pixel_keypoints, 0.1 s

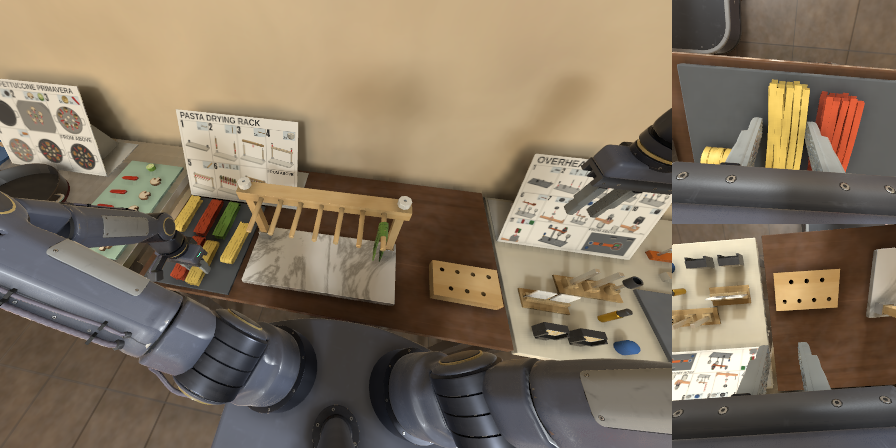R 458 -29 453, 0 56 83, -99 -13 8, 30. L -422 133 752, 0 56 83, -98 -15 11, 45. Base. Camera 732, 0 -56 -83

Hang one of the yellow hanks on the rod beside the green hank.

R815399499 L343538510354563508373568509 B500500500
